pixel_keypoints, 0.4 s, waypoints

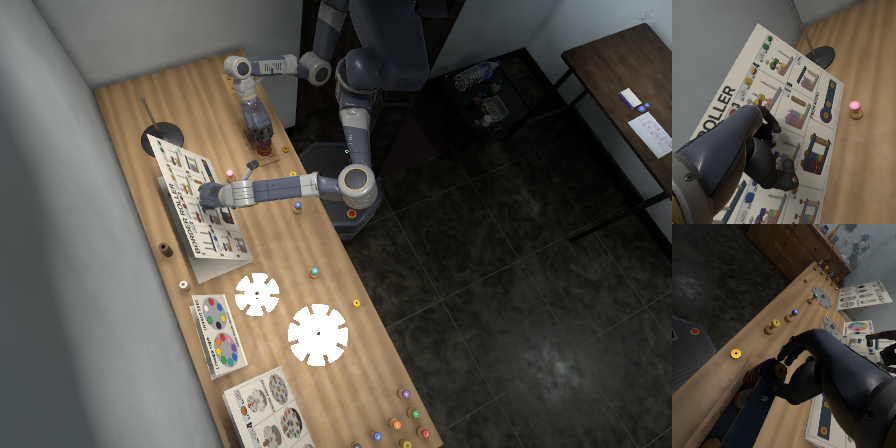R -255 -322 1434, -13 35 93, 54 81 -23, 32, tips 15 24 124, 24 70 125, 6 70 125, -10 41 66, -21 39 60. L -363 -70 1288, -12 32 94, 92 39 -2, 28, tips 16 -17 107, 16 -77 108, 7 -43 74, -10 -40 66, -21 -39 59. Base. Camera 1393, 13 -35 -93

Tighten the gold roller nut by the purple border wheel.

R425330501423354500430367502t500501500i500500500m500500500r500500500l500500500 L377442500390469500378462500t500500500i500500499m500500500r500500500l500501500 B500500500
